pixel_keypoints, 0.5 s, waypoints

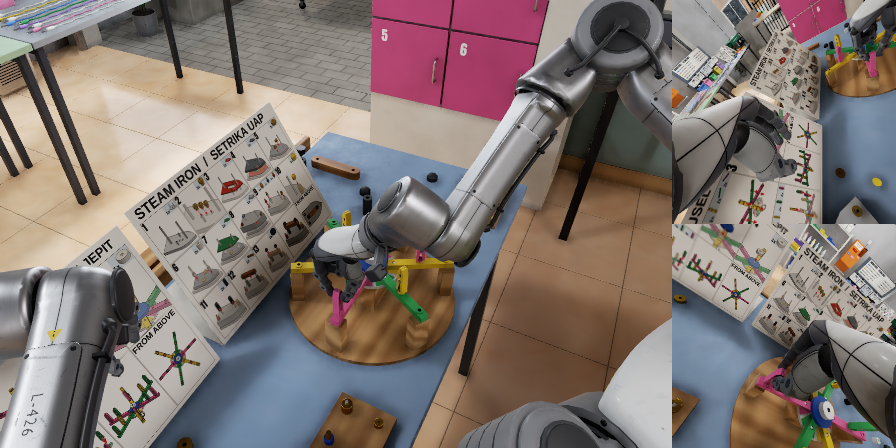R 2 111 867, 2 75 66, -86 -33 40, 4, tips 16 36 134, 17 62 135, 7 49 67, -11 47 60. L -277 162 676, 2 75 66, 7 65 -75, 32, tips 15 -27 134, 25 -75 135, 7 -75 135, -11 -44 71. Base. Camera 804, -2 -76 -66

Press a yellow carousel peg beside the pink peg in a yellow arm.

R499506485508593485492583488t500497500i500506500m500499505r500498505 L256592500281710503291664498t500501500i500501500m500500500r500500500 B500500500
